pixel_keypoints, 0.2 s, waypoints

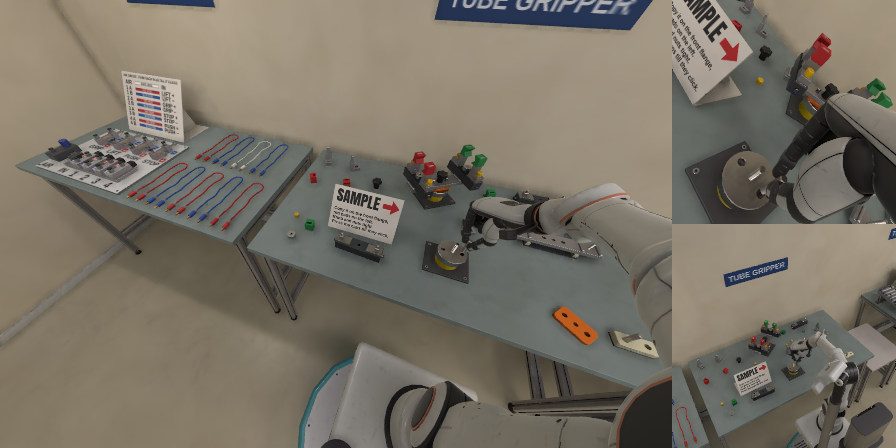R 385 49 648, 0 64 77, -14 -76 63, 0, tips 22 51 176, 24 77 178, 9 64 89, -14 61 79, -31 59 72. Base. Camera 643, 0 -65 -76

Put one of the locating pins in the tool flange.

R654485498635532495629521503t503517494i502483493m500500500r500500499l501500500 B500500500
